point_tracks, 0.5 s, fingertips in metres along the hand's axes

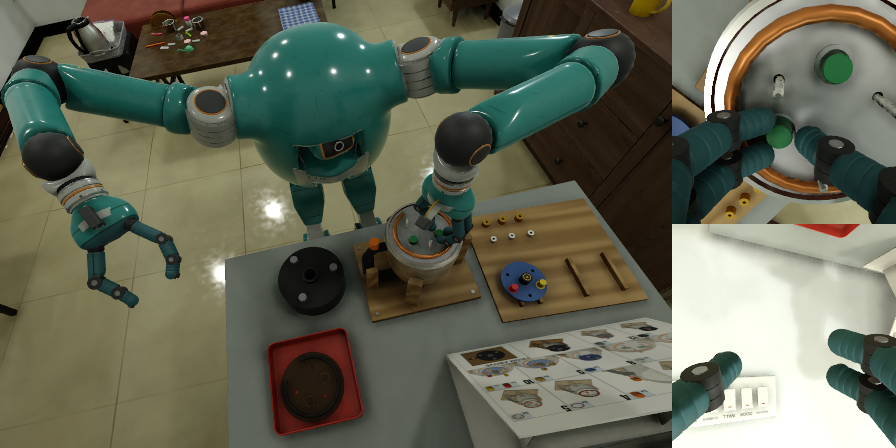R -283 90 529, 58 81 5, 78 -57 26, 50, tips 0 -34 146, 12 33 147, -12 33 147. L 195 11 659, 11 52 85, -72 -54 43, 11, tips 0 15 145, 12 -13 146, -12 -13 146. Base. Camera 784, -11 -53 -84
0: (100.4, 218.3, 0.523)
1: (127.7, 296.7, 0.520)
2: (169.7, 268.3, 0.538)
3 thumb: (0.000, -0.034, 0.146)
4 index: (0.012, 0.033, 0.147)
5 middle: (-0.012, 0.033, 0.147)
10: (447.8, 190.6, 0.558)
11: (430.8, 224.2, 0.666)
12: (444.7, 233.1, 0.653)
13 thumb: (0.000, 0.015, 0.145)
14 index: (0.012, -0.013, 0.146)
15 middle: (-0.012, -0.013, 0.146)
base: (0.000, 0.000, 0.000)

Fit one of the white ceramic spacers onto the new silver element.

0: (100.6, 218.6, 0.523)
1: (128.0, 296.9, 0.521)
2: (169.8, 268.6, 0.538)
10: (448.7, 187.3, 0.551)
11: (430.5, 221.2, 0.660)
12: (446.3, 231.3, 0.645)
13 thumb: (0.000, 0.016, 0.145)
14 index: (0.012, -0.016, 0.146)
15 middle: (-0.012, -0.016, 0.147)
